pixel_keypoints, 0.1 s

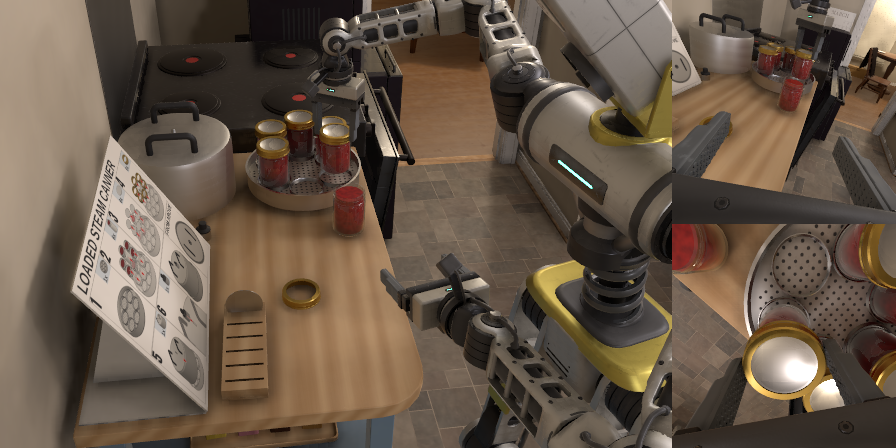R -1 -197 1539, 0 80 60, -92 -24 32, 69. L 126 72 1124, -36 -39 85, 93 -21 30, 94. Base. Camera 891, 1 -81 -59

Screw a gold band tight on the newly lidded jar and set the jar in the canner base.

R499292505516374506482363503 L618624500 B500500500
